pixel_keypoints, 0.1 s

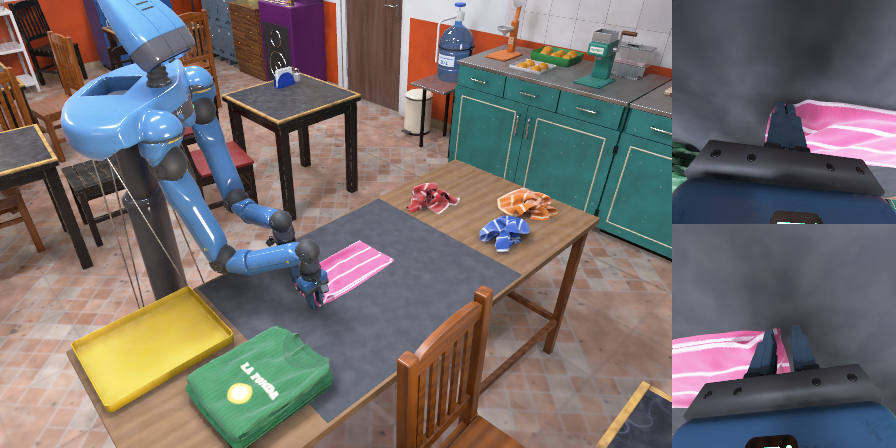R -68 263 1691, 9 80 59, -76 44 -48, 24. L -143 193 1798, 20 90 38, 76 -39 52, 2. Base. Camera 1981, -3 -83 -56

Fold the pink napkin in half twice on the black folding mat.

R474575498483610498473620498 L451536501461579499458581502 B500500500
